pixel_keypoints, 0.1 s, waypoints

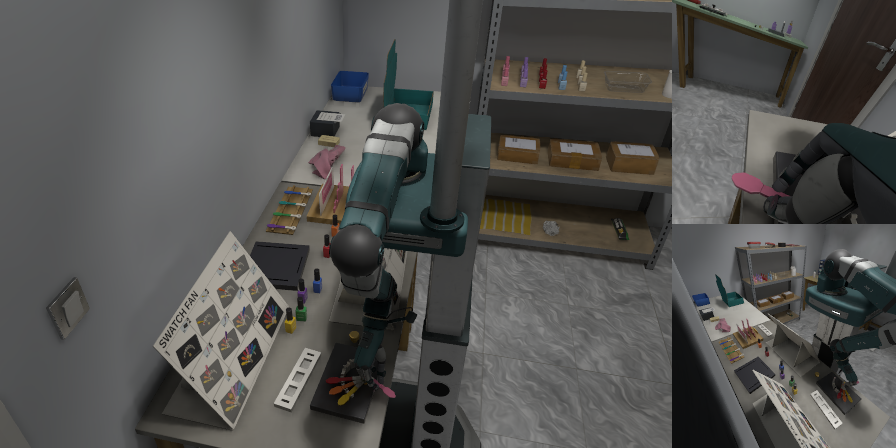R 103 391 1369, 29 88 38, -68 46 -57, 0, tips 15 37 124, 16 57 125, 6 45 63. Base. Camera 1193, -3 -80 -60

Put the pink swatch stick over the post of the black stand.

R528676501544730501537739498t500489503i499513503m499498522 B500500500
